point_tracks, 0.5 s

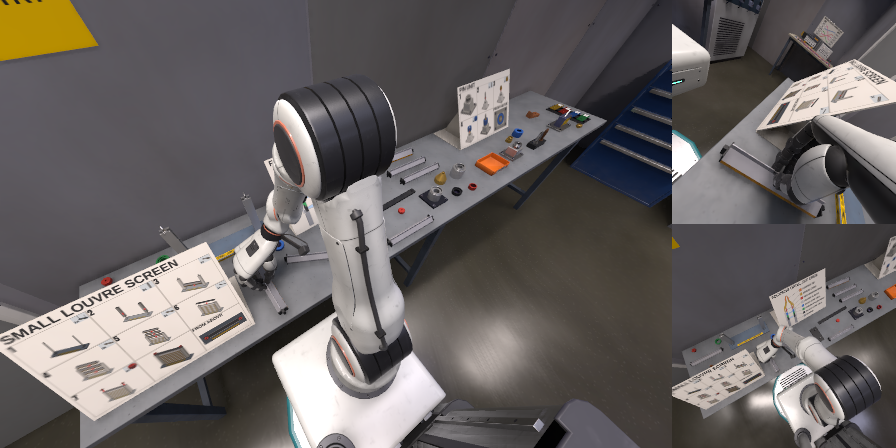R -230 185 780, 0 61 79, -83 45 -35, 0, tips 21 57 176, 34 74 178, 8 76 177, -14 60 79, -31 60 72. Base. Head -34 52. Camera 778, 0 -62 -79
0: (253.4, 262.6, 0.685)
1: (266.2, 279.0, 0.783)
2: (260.4, 282.3, 0.776)
3: (0.021, 0.057, 0.176)
4: (0.034, 0.074, 0.178)
5: (0.008, 0.076, 0.177)
6: (-0.014, 0.060, 0.079)
7: (-0.031, 0.060, 0.072)
base: (0.000, 0.000, 0.000)
head: (-0.592, 0.907)

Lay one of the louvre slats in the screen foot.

0: (255.4, 256.8, 0.671)
1: (268.2, 274.2, 0.770)
2: (262.2, 277.6, 0.763)
3: (0.023, 0.075, 0.169)
4: (0.031, 0.065, 0.174)
5: (0.008, 0.068, 0.174)
7: (-0.031, 0.059, 0.072)
